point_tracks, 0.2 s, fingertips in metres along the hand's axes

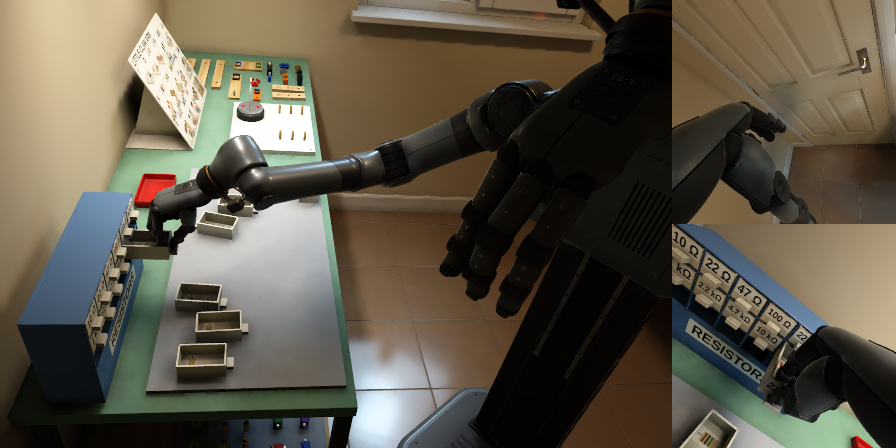R -319 33 997, -28 80 54, -95 -14 -29, 0, tips 17 39 122, 24 53 125, 6 52 124, -13 42 57. L 135 11 391, -10 79 61, 75 -34 57, 96, tips 17 13 122, 29 -106 123, 6 -107 125, -18 -107 121. Camera 812, 11 -79 -61
0: (175.6, 188.1, 0.933)
1: (173.5, 241.0, 1.000)
2: (162.7, 239.6, 0.994)
3 thumb: (0.017, 0.039, 0.122)
4 index: (0.024, 0.053, 0.125)
5 middle: (0.006, 0.052, 0.124)
6 ring: (-0.013, 0.042, 0.057)
10: (576.6, 86.4, 0.318)
11: (554.3, 212.9, 0.424)
12: (468.0, 268.4, 0.358)
13 thumb: (0.017, 0.013, 0.122)
14 index: (0.029, -0.106, 0.123)
15 middle: (0.006, -0.107, 0.125)
16 ring: (-0.018, -0.107, 0.121)

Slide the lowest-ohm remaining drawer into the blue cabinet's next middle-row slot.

0: (168.4, 187.5, 0.931)
1: (166.4, 240.5, 0.998)
2: (155.2, 239.0, 0.992)
3 thumb: (0.022, 0.071, 0.105)
4 index: (0.022, 0.033, 0.115)
5 middle: (0.006, 0.037, 0.115)
6 ring: (-0.013, 0.041, 0.058)
